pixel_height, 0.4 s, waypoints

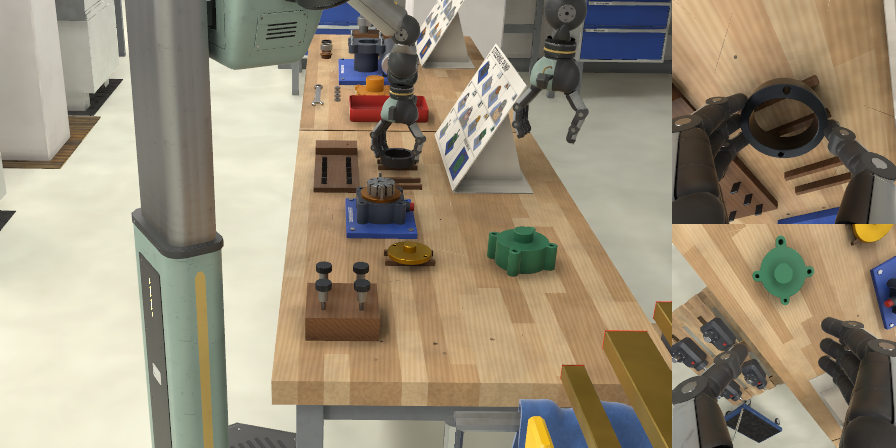R 420 548 1674, -4 100 -2, -90 -3 44, 75, tips 0 -47 145, 23 45 146, 0 45 147, -23 45 147. L 166 767 2152, -2 100 1, 87 2 -50, 81, tips 0 50 145, 23 -44 146, 0 -49 147, -23 -43 146. Base. Camera 806, 1 41 91, 100 -1 0

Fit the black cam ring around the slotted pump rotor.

R546130258501500499499t500500500i500501500m500500500r500501500 L397144064500500500485t500461492i500522497m500523498r500522497 B500500500
